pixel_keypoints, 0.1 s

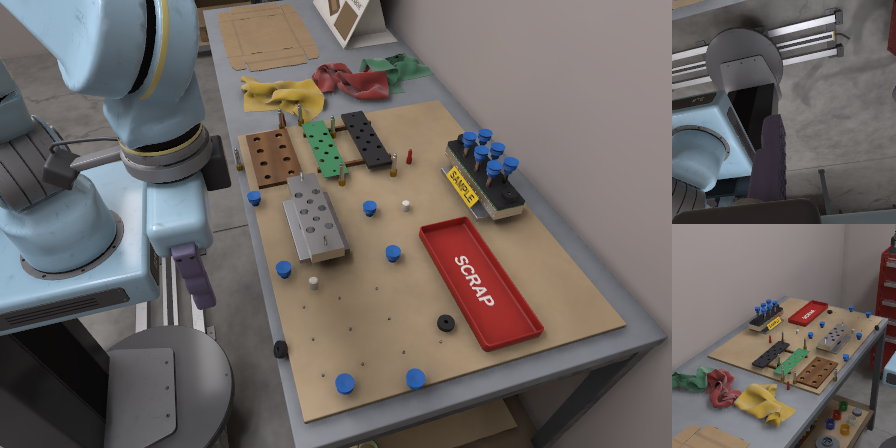R -134 7 432, 2 68 73, 27 70 -66, 72. Base. Camera 683, -2 -68 -73

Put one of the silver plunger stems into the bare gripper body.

R330353527 B500500500
